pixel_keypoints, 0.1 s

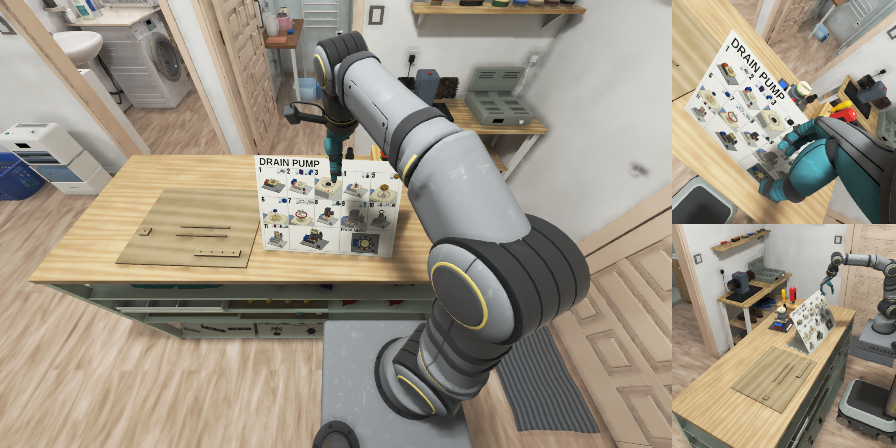R -3 -111 508, -1 86 52, 3 -52 86, 44, tips 13 11 104, 18 68 105, 4 68 105. Base. Head 0 53. Camera 675, 0 -60 -80

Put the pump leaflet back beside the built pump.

done
